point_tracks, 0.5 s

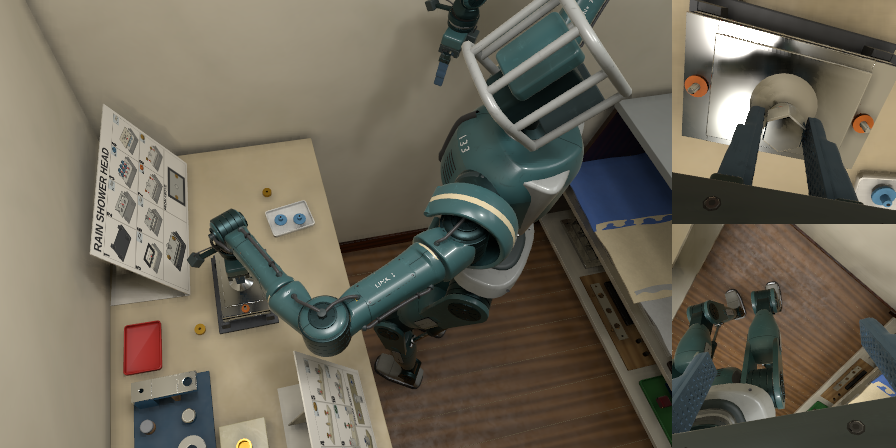R 279 -396 1253, -6 52 85, 46 -75 48, 110. L -230 114 1188, -6 51 86, -24 -84 49, 30. Base. Camera 1195, 6 -52 -85
0: (459.7, 23.9, 1.150)
1: (437.3, 80.7, 1.221)
2: (455.5, 49.9, 1.284)
10: (232.6, 247.0, 1.085)
11: (236.7, 261.6, 1.200)
12: (239.8, 280.4, 1.175)
base: (0.000, 0.000, 0.000)

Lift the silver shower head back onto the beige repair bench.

0: (459.7, 23.9, 1.150)
1: (437.2, 80.7, 1.221)
2: (455.4, 50.0, 1.284)
10: (231.1, 239.8, 1.061)
11: (236.3, 261.0, 1.168)
12: (237.6, 268.6, 1.159)
